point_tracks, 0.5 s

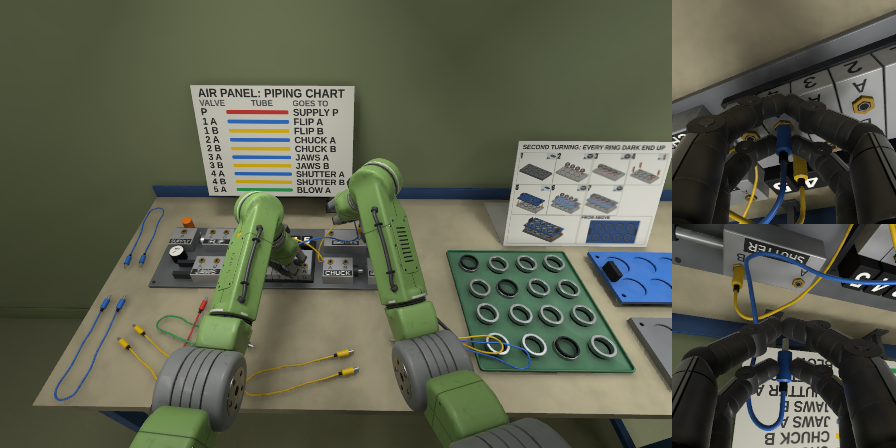R 24 -28 823, -18 16 97, -95 22 -22, 0, tips 19 -7 146, 18 5 146, -18 11 146, -18 -12 147. L -122 108 843, 10 52 85, -91 -30 29, 0, tips 18 5 145, 18 -4 145, -18 -10 145, -18 11 146. Base. Head 0 46. Camera 745, 0 -70 -72
0: (356.3, 201.0, 0.707)
1: (348.2, 211.1, 0.825)
2: (340.7, 212.8, 0.821)
3: (0.019, -0.007, 0.146)
4: (0.018, 0.005, 0.146)
5: (-0.018, 0.011, 0.146)
6: (-0.018, -0.012, 0.147)
10: (275.5, 243.5, 0.741)
11: (284.1, 263.8, 0.846)
12: (290.8, 266.5, 0.840)
13: (0.018, 0.005, 0.145)
14: (0.018, -0.004, 0.145)
15: (-0.018, -0.010, 0.145)
16: (-0.018, 0.011, 0.146)
base: (0.000, 0.000, 0.000)
head: (0.000, 0.798)

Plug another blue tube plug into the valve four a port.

0: (356.0, 200.8, 0.708)
1: (348.1, 210.9, 0.826)
2: (340.6, 212.6, 0.822)
3: (0.019, -0.005, 0.145)
4: (0.018, 0.001, 0.144)
5: (-0.018, 0.006, 0.145)
6: (-0.018, -0.006, 0.145)
10: (275.7, 243.6, 0.741)
11: (283.9, 264.8, 0.845)
12: (290.7, 267.4, 0.839)
13: (0.018, -0.017, 0.131)
14: (0.018, 0.028, 0.122)
15: (-0.018, 0.026, 0.122)
16: (-0.018, -0.026, 0.122)
